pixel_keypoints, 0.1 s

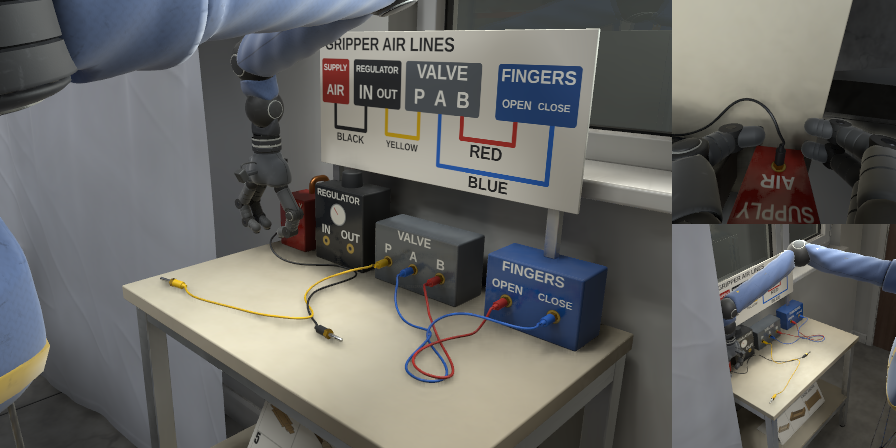R -136 19 1300, 2 95 32, -74 -20 64, 44, tips 0 -34 159, 15 33 160, -15 33 160. Camera 447, -1 -96 -29

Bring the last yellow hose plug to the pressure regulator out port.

R416416469432505470408496471t500500500i500500500m500501500
